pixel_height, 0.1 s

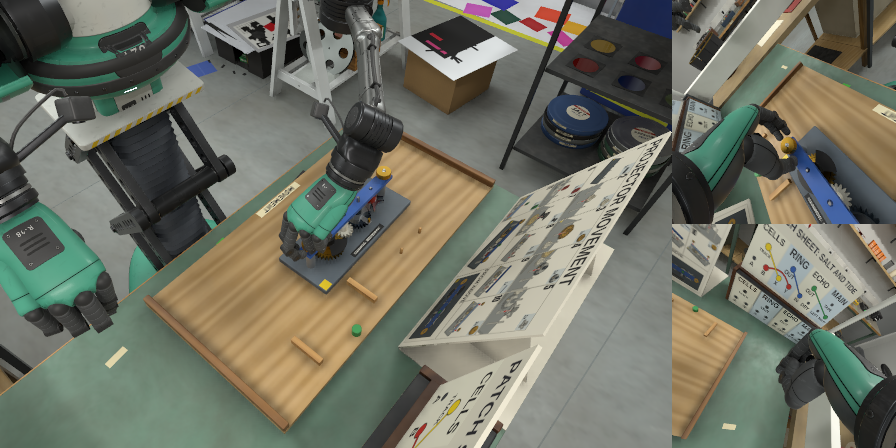R -243 461 243, 0 100 0, 71 0 -70, 0, tips 21 44 80, 17 48 124, 6 44 75, -10 40 66, -22 38 59. L -35 625 450, 1 100 1, 79 -1 61, 34, tips 15 -22 124, 23 -72 125, 6 -71 125, -10 -40 60, -21 -39 54. Base. Camera 724, 1 79 61, 100 -1 0

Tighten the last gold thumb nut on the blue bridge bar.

R105306263t500500500i500500500m500500500r500500500l500500501 L309240099498449501501t500500500i500501501m500500500r500501503l501500501 B500500500
